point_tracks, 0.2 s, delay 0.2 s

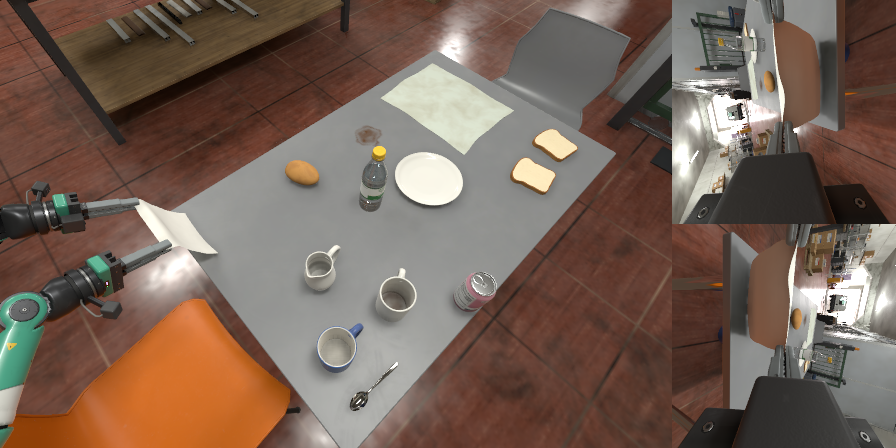R -370 50 716, 56 -39 73, 32 -71 -63, 1. L -470 -46 769, 75 -21 63, -34 70 63, 2. Base. Camera 1516, 2 -51 -86
0: (104.1, 274.0, 0.628)
1: (163.6, 249.3, 0.723)
2: (163.6, 242.7, 0.709)
10: (67.0, 212.7, 0.693)
11: (132.3, 206.5, 0.776)
12: (131.9, 199.6, 0.762)
base: (0.000, 0.000, 0.000)

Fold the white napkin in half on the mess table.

0: (92.1, 275.2, 0.610)
1: (154.7, 246.5, 0.698)
2: (153.8, 240.4, 0.685)
10: (54.6, 212.4, 0.675)
11: (122.9, 202.8, 0.751)
12: (121.5, 196.3, 0.737)
